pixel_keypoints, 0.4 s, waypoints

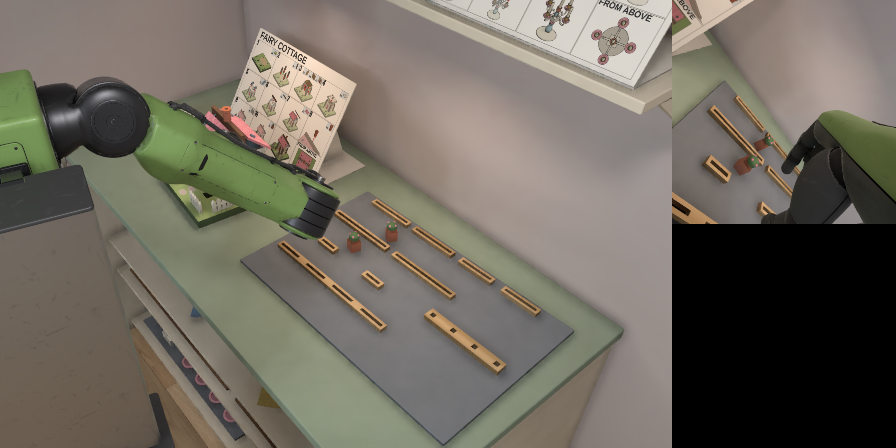R -85 -32 1399, 37 83 41, 78 -52 34, 29, tips 15 16 124, 15 77 125, 6 43 74, -10 40 66. Base. Camera 1859, 1 -77 -64

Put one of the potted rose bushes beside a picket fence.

R500414581508494557524484554t500500500i500501500m500500499r500499499 B500500500
